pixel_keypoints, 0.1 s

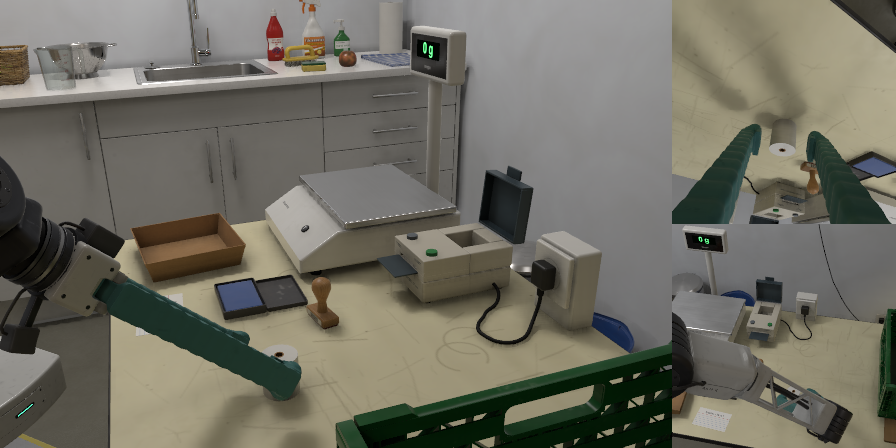R -105 176 797, 52 46 72, -70 -25 67, 80. Camera 521, -3 -93 -37

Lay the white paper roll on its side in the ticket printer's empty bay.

R371667530455733531411693522
